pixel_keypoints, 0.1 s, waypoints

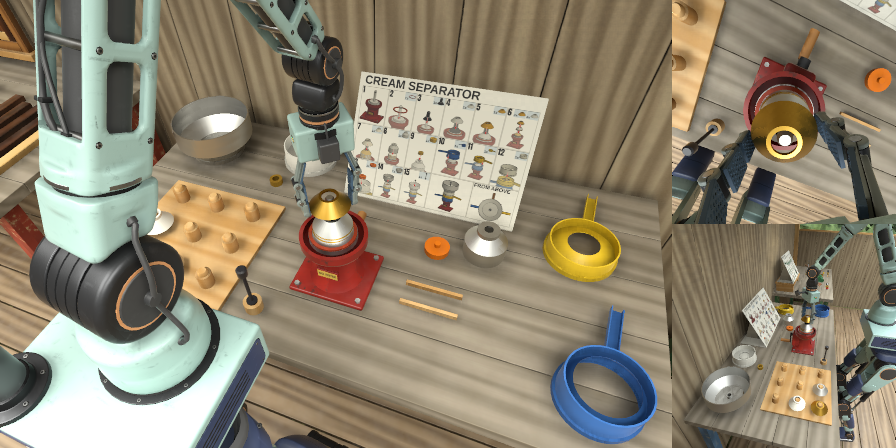R -12 -45 855, 7 67 74, 95 -26 15, 79. Base. Camera 815, -7 -68 -73

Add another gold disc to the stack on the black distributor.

R488393510470477509515459508
